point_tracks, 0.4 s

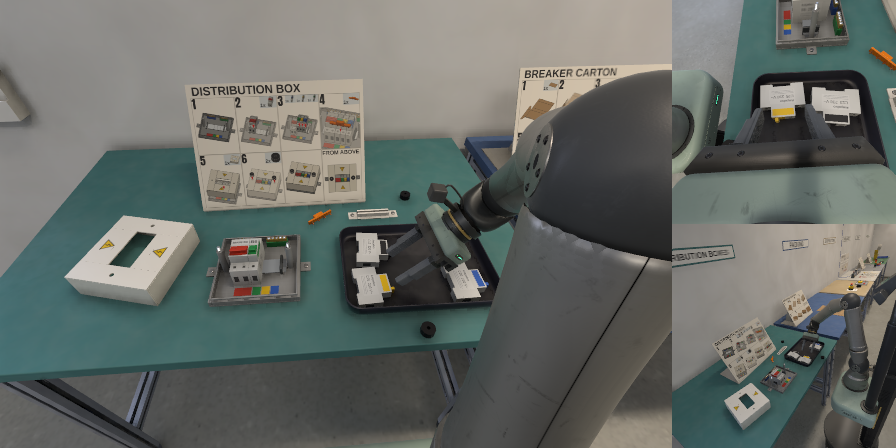R 119 76 604, -70 57 42, -12 -69 72, 59. Base. Camera 547, 0 -72 -69
0: (452.0, 227.6, 0.553)
1: (403.4, 280.2, 0.576)
2: (392.3, 247.7, 0.632)
base: (0.000, 0.000, 0.000)

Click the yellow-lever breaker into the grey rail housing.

0: (459.5, 230.4, 0.557)
1: (409.3, 281.4, 0.577)
2: (397.7, 248.7, 0.633)
